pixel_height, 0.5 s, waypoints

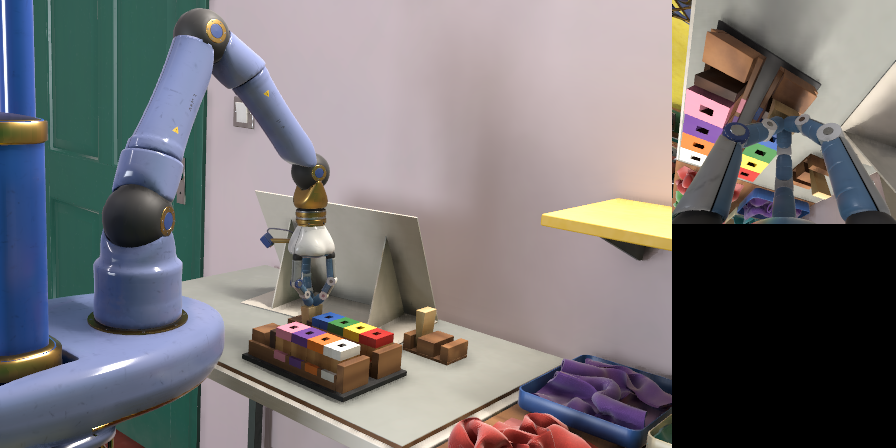R -22 456 1473, 6 100 -5, 67 0 74, 0, tips 0 -7 145, 7 4 145, -6 4 145. Base. Camera 574, 1 20 98, 100 -6 0

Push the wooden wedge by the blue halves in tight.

R311305103500500500500t500502500i495497500m506495499 B500500500
